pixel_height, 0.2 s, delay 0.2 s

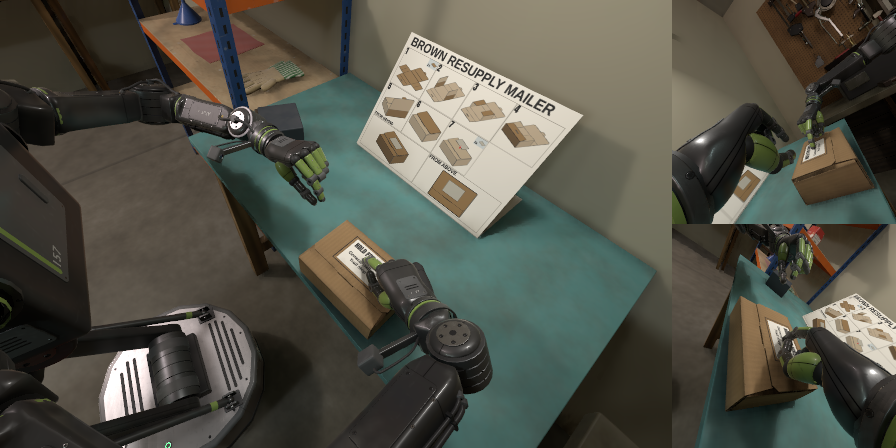R 98 538 245, -8 95 30, -26 -31 91, 0, tips 33 78 94, 28 106 122, 6 40 64, -10 38 59, -22 38 54. L -26 449 395, 55 62 -57, -49 79 38, 6, tips 15 -31 124, 15 -61 126, 7 -43 74, -10 -40 66, -21 -39 59. Base. Camera 591, 2 80 59, 100 -3 0

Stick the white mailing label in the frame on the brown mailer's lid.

R378286059500500500500t500500501i501504499m500499501r500500500l500500500 L315196141500500500499t500500500i500500500m500500500r500500500l501500500 B500500500
